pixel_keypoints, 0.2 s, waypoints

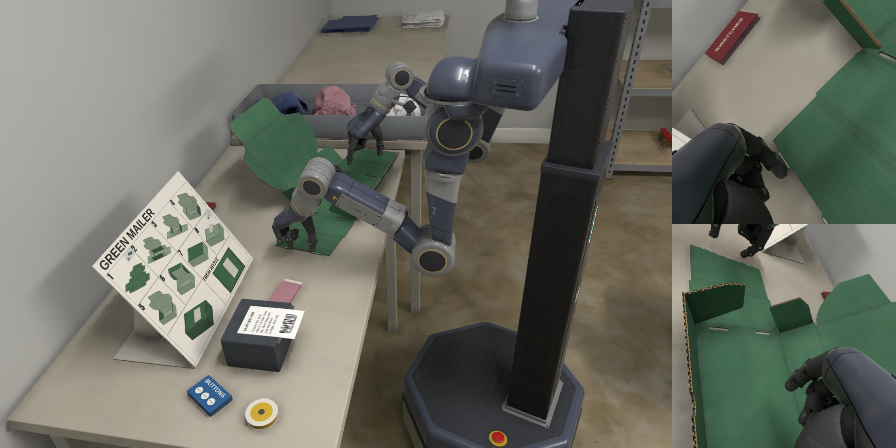R 80 -191 1522, 4 77 64, -90 31 -32, 55, tips 15 -1 124, 15 94 126, 6 43 74, -10 41 66, -22 39 60. L -87 50 1336, 19 84 51, 83 15 -54, 33, tips 15 -13 124, 15 -80 125, 6 -43 74, -10 -40 66, -21 -39 60. Base. Camera 812, -8 -83 -56

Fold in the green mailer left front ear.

R528339502542392498518401504t500500500i500500500m500500500r500500499l500500500 L453468501474532499455527502t500500500i500500500m500500500r500500500l500500500 B500500500
